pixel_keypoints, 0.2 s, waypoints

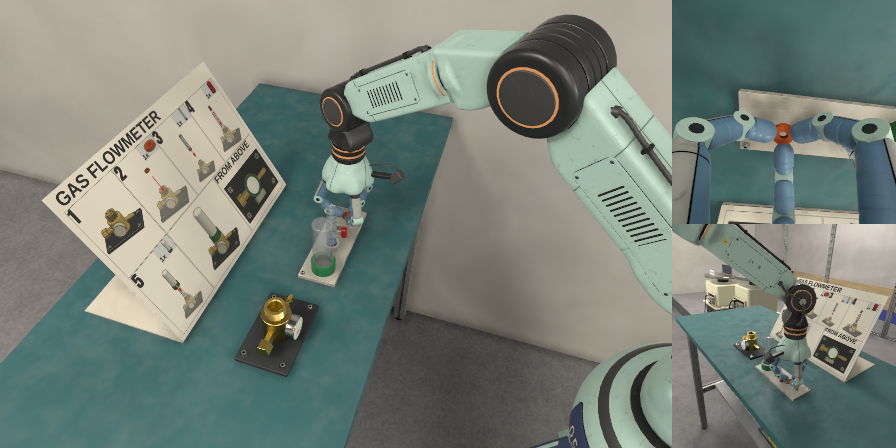R 21 -14 990, 0 72 70, -67 51 -53, 14, tips 0 -16 132, 13 8 132, -13 7 132. Camera 704, 0 -72 -69

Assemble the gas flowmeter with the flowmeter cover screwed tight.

R511410493513479490507486497t500503498i496497498m504498498
